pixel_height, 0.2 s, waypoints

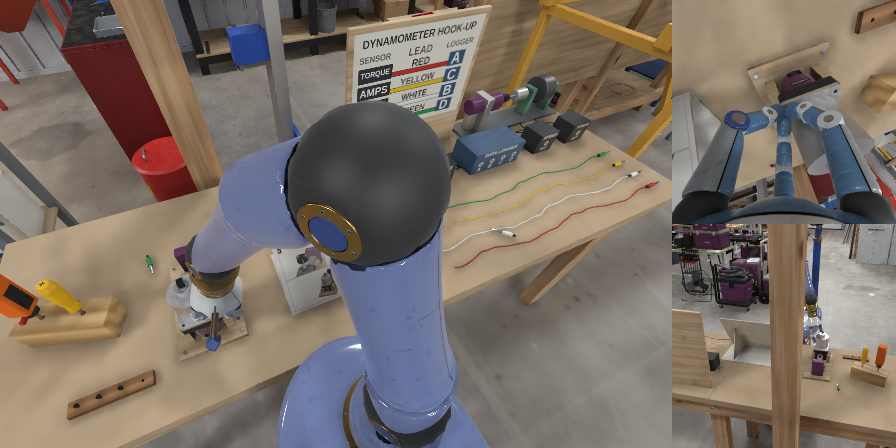R -241 611 281, -27 96 11, -89 -29 35, 2, tips 0 -7 145, 9 5 146, -9 5 146. Base. Camera 732, 0 77 64, 100 0 0

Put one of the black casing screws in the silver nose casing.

R218310120500500500498t500501499i495498497m504498498 B500500500
